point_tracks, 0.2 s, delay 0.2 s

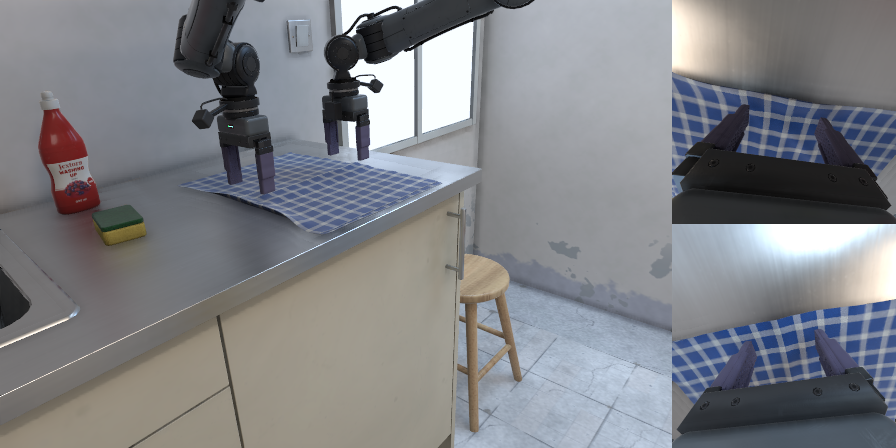R 26 -162 1057, 7 92 38, 70 22 -68, 83. L -160 -79 885, 6 92 38, -71 -22 67, 93. Base. Camera 1203, -7 -92 -38
0: (343.2, 95.5, 1.011)
1: (330.8, 147.8, 1.092)
2: (363.8, 153.2, 1.022)
10: (240.5, 115.9, 0.840)
11: (232.5, 175.9, 0.923)
12: (267.9, 185.7, 0.847)
base: (0.000, 0.000, 0.000)

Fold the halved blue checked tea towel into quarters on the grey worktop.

0: (344.3, 105.2, 1.019)
1: (331.9, 156.4, 1.099)
2: (364.7, 162.4, 1.030)
10: (242.6, 128.1, 0.849)
11: (234.5, 186.3, 0.932)
12: (269.6, 197.2, 0.856)
